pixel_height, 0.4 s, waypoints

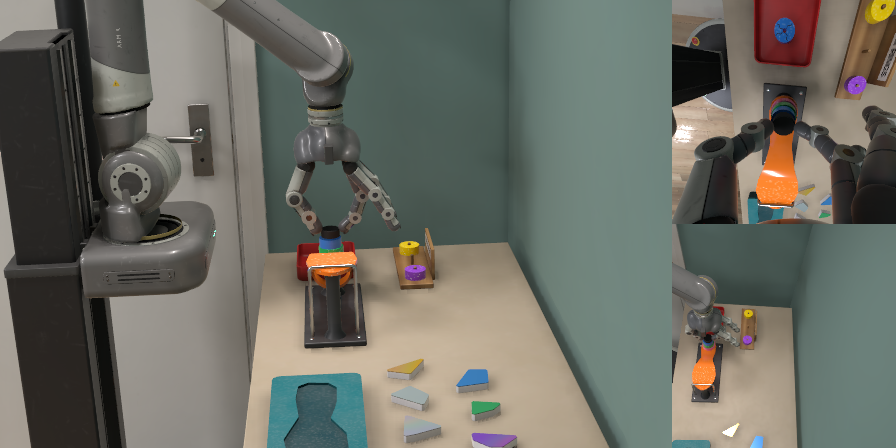R -36 613 1834, 0 100 1, 100 0 6, 27, tips 0 -26 176, 30 107 169, 0 24 178, -30 107 170. Camera 755, -1 32 95, 100 4 0

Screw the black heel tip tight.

R329220142500520500485t500504499i500500500m500494498r500500500
